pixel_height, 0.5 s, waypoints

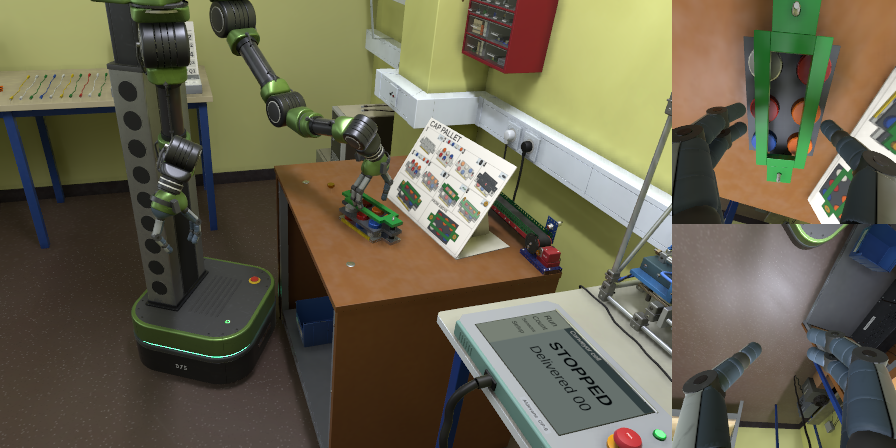R -377 751 1166, 15 99 -4, 74 -9 67, 50, tips 0 -34 146, 12 33 146, -12 33 146. L 135 734 1412, -3 100 -2, 82 4 58, 82, tips 0 50 145, 12 -49 146, -12 -49 146. Base. Camera 826, 2 50 86, 100 -4 0

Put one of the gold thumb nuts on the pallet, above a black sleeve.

R180242075500500500501t500500500i500500500m500500500 L371194108501500500504t500502501i500498500m500498500 B500500500
